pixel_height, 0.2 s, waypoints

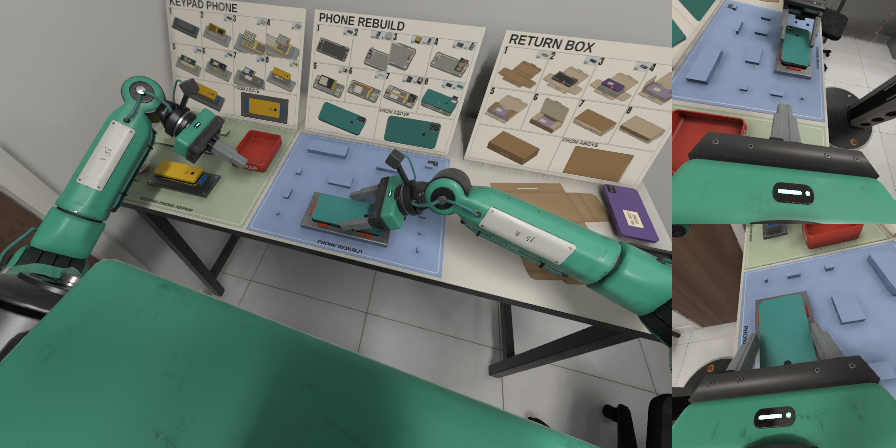R 35 495 390, -80 56 23, 28 0 96, 76. L -214 436 482, 79 57 -22, -27 0 -96, 0. Base. Camera 534, 0 81 58, 100 0 0

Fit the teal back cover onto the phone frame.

R350211033500500500497 L240161098500500500501 B500500500
